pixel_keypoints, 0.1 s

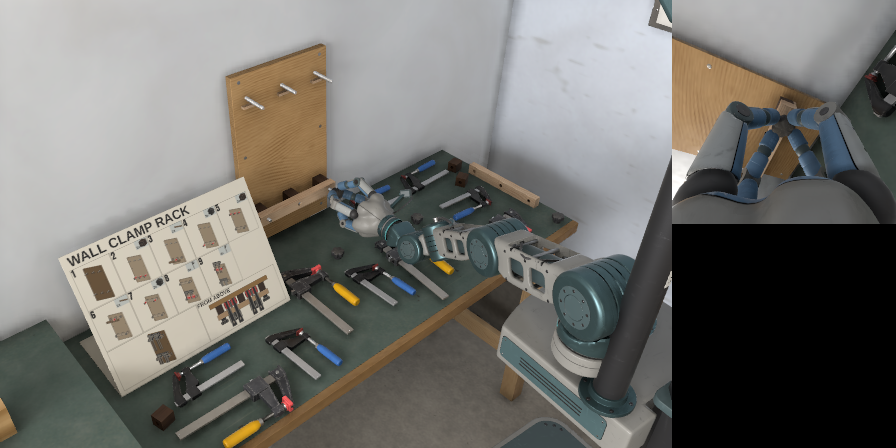R 12 -71 1724, -66 -47 59, -29 88 38, 23, tips 0 -21 157, 20 0 157, 0 21 157, -23 0 157. Base. Camera 1119, 0 -79 -61

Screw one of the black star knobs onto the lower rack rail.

R536488500504448502501463499t500512494i484501493m500480490r518501492
